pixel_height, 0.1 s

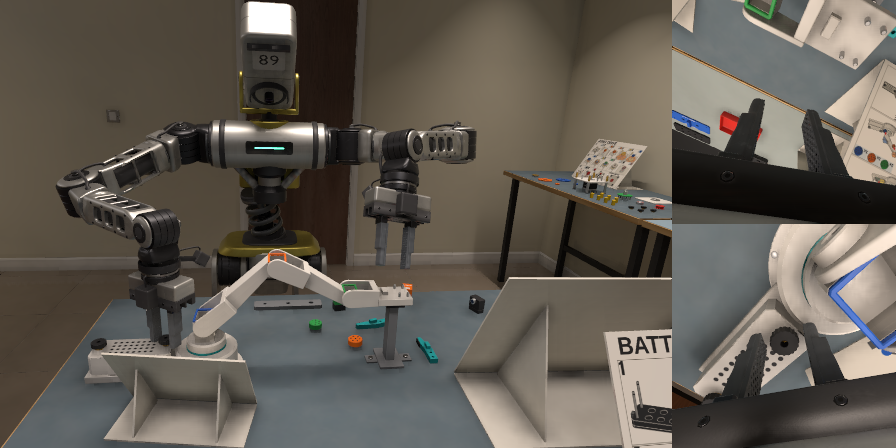R -296 445 730, 0 100 0, 90 -1 -43, 37. L 111 281 734, -7 89 -44, 94 20 27, 37. Base. Camera 513, 1 28 96, 100 -4 0

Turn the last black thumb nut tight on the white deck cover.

R165336067500441501500 B500500500
